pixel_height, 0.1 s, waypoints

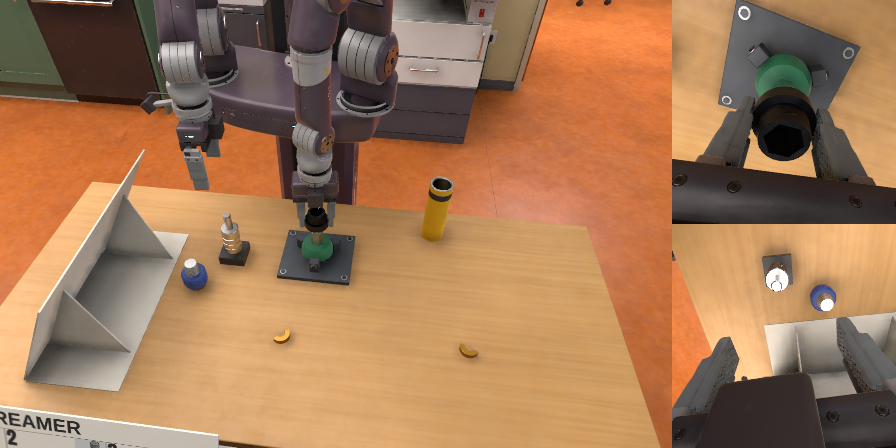R -256 610 758, 0 100 0, -3 0 -100, 94. L -39 759 760, 0 100 0, 100 0 2, 53. Base. Camera 893, 0 71 70, 100 -1 0

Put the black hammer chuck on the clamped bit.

R207166283500500500500 L316220129500501500490 B501500500
